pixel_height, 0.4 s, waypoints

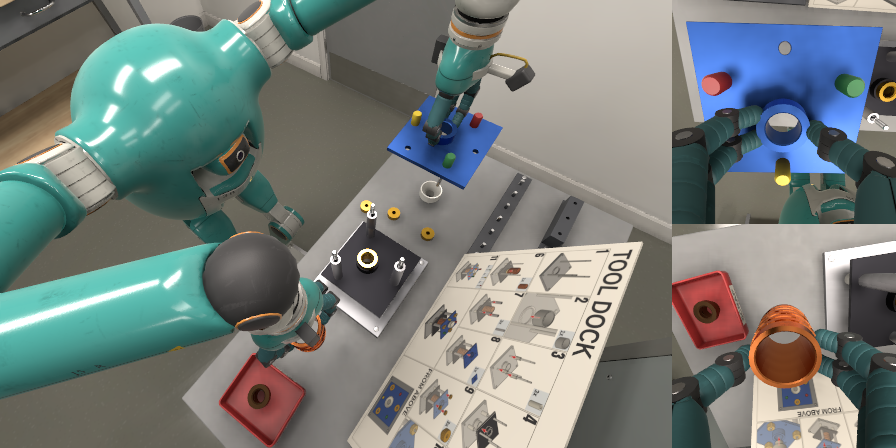R -74 460 74, 1 100 0, 69 -1 73, 45, tips 0 -31 145, 12 32 146, -12 30 146. L 151 376 370, 0 100 0, -61 0 -79, 34, tips 0 26 145, 12 -25 146, -12 -24 146. Base. Camera 634, -5 88 47, 100 6 0

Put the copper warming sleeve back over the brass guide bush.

R305297258500500500486t500536484i500470490m500471490 L442125259500500500485t500460479i500532486m500529488 B500500500
